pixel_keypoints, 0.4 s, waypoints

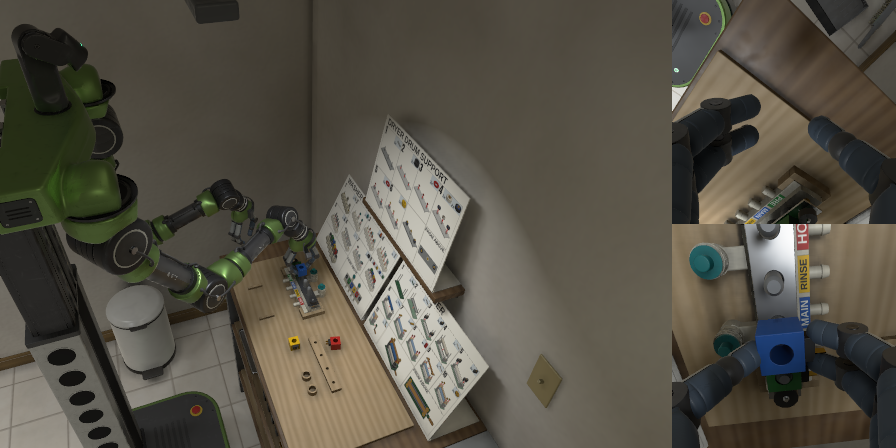R -117 144 1752, -9 78 62, -92 18 -36, 27, tips 0 -21 143, 12 23 146, -12 23 145. L -316 43 1832, -4 77 64, 55 -52 65, 33, tips 0 25 145, 12 -24 147, -12 -24 147. Base. Camera 1353, 4 -76 -65

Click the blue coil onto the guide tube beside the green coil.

R466531509469569507459572510t500516494i500483494m500485496 L406477500415510502403524498t500500500i500500500m500500500 B500500500
